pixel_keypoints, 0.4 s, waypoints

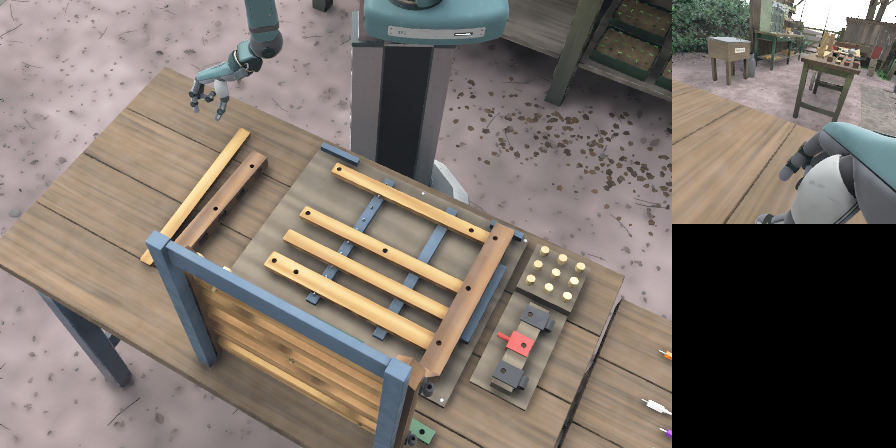R -311 -270 1740, -22 85 47, -90 -36 23, 26, tips 14 19 124, 15 75 125, 6 44 74. Base. Camera 1397, 0 -53 -85

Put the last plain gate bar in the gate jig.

R378260500380337500362326501t500499500i500501500m500500500 B614499492
